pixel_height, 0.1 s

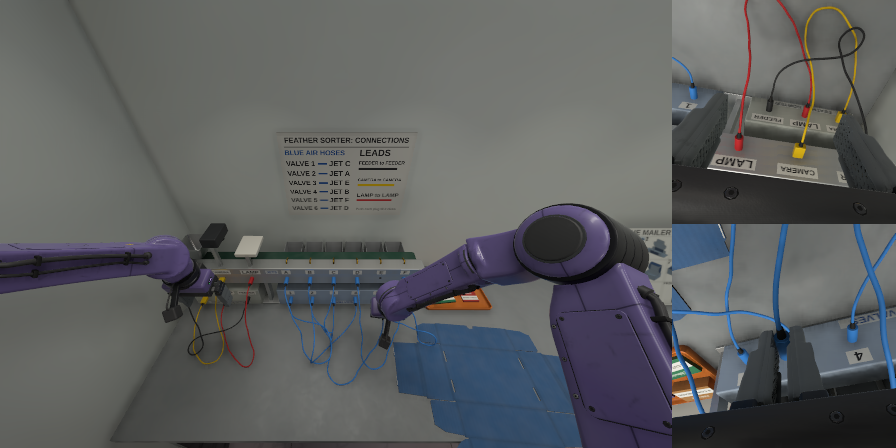R 149 664 384, 4 93 37, -100 0 10, 12. L -341 530 346, 0 99 17, -100 0 0, 94. Base. Head 0 38. Camera 786, 0 62 79, 100 0 0

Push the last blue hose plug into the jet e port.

R384305146500495500488 L208299257 B500500500 E500500
